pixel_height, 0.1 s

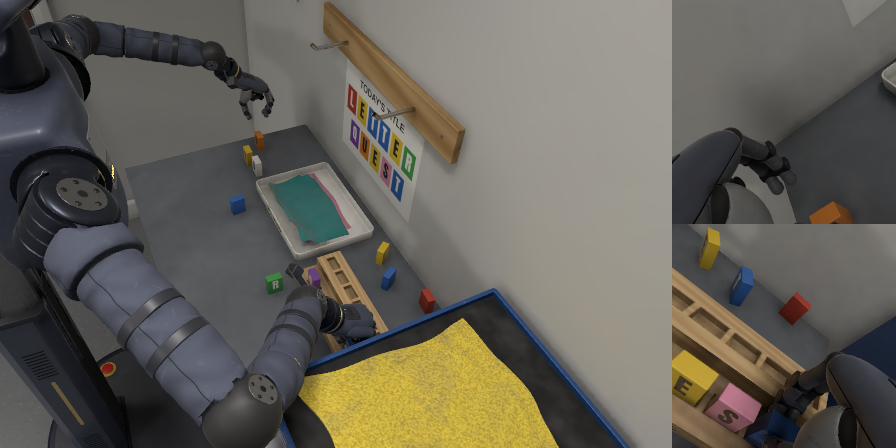R 67 955 596, 0 100 0, 90 0 43, 13, tips 16 32 124, 23 60 125, 7 60 125, -10 43 56, -22 42 51. L -193 890 1300, 0 100 0, -89 0 -45, 32, tips 15 -23 124, 24 -71 125, 6 -71 126, -10 -40 66, -21 -39 59. Base. Camera 1011, 3 72 70, 100 -4 0

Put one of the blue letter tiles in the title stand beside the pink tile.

R349338053500500500487t501514496i499494498m500494497r500500500l500500500 L256112121500500500499t500500500i500500500m500500500r500500500l500500500 B500500500
